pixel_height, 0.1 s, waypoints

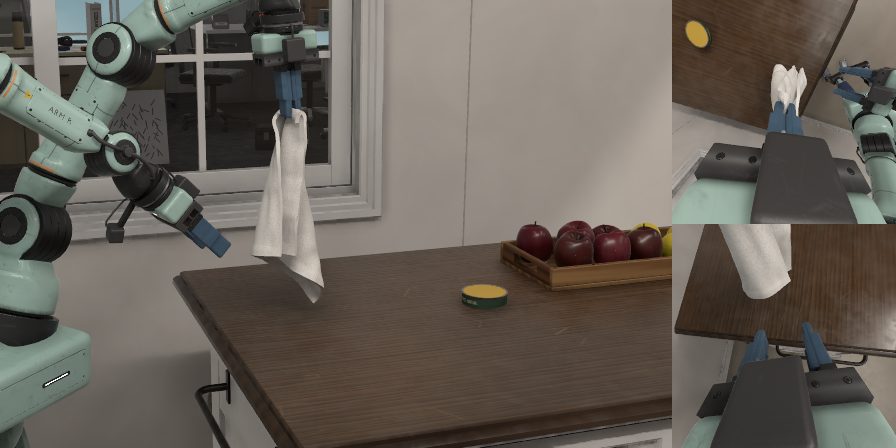R -194 453 1643, 59 71 39, 55 0 -83, 50. L -72 254 1728, 9 100 -1, -90 7 -44, 5. Camera 617, 0 25 97, 100 -1 0

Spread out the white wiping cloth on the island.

R210241165500500500500 L290108364500499500495
